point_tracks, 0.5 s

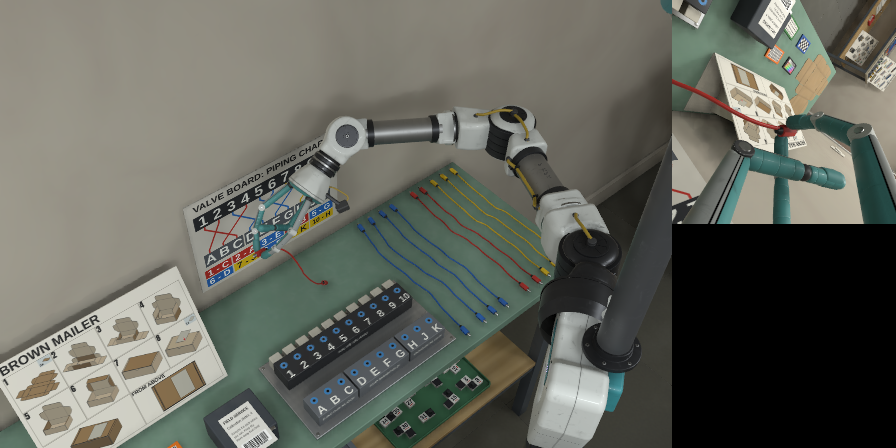R -151 54 1587, -59 81 6, -43 -25 -87, 38, tips 0 54 154, 12 3 200, -10 2 200. Base. Camera 1565, -2 -67 -74
0: (295.9, 202.2, 1.580)
1: (269.0, 252.4, 1.612)
2: (254.6, 246.2, 1.562)
3: (0.000, 0.054, 0.154)
4: (0.012, 0.003, 0.200)
5: (-0.010, 0.002, 0.200)
base: (0.000, 0.000, 0.000)

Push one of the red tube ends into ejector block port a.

0: (297.7, 258.6, 1.535)
1: (292.2, 317.9, 1.550)
2: (288.7, 319.2, 1.507)
4: (0.003, 0.002, 0.198)
5: (-0.002, 0.001, 0.198)
